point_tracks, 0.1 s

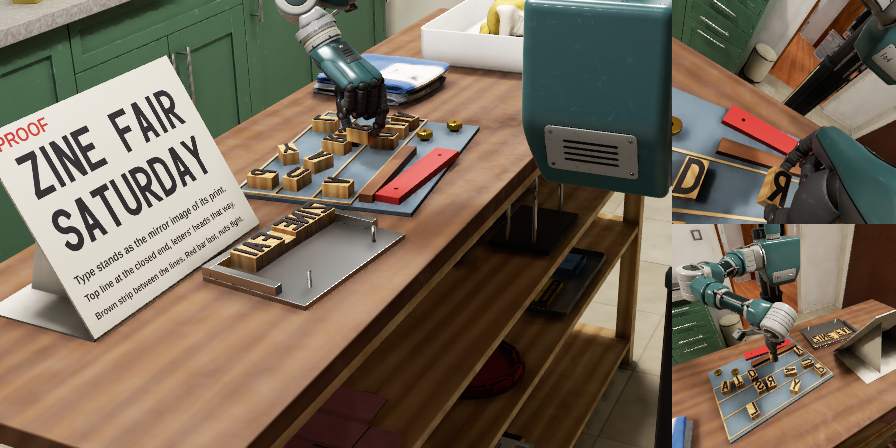R 41 -152 1749, 5 91 41, 77 23 -59, 24, tips 14 19 124, 15 71 125, 7 45 63, -10 43 56, -22 42 51. Base. Camera 664, -5 -91 -41
0: (357.7, 50.9, 1.699)
1: (350.1, 123.2, 1.762)
2: (372.2, 128.1, 1.736)
3: (0.014, 0.019, 0.124)
4: (0.015, 0.071, 0.125)
5: (0.007, 0.045, 0.063)
6: (-0.010, 0.043, 0.056)
7: (-0.022, 0.042, 0.051)
base: (0.000, 0.000, 0.000)

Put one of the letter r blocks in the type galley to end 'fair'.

0: (350.6, 52.7, 1.680)
1: (347.8, 126.2, 1.739)
2: (360.1, 130.4, 1.719)
3: (0.016, 0.031, 0.122)
4: (0.016, 0.060, 0.123)
5: (0.007, 0.044, 0.063)
6: (-0.010, 0.042, 0.056)
